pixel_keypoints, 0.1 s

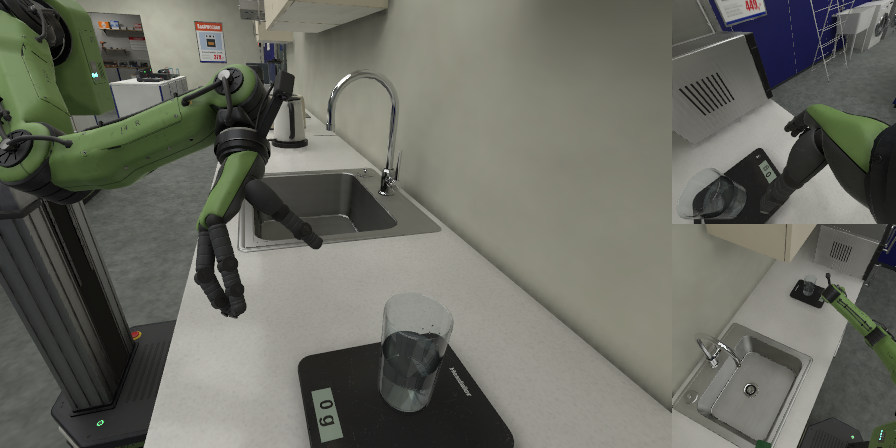R -63 49 345, 58 81 8, -61 49 -62, 96, tips 15 -12 123, 21 106 124, 4 106 126, -12 106 122. Camera 1288, 3 -89 -46

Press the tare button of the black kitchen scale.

done
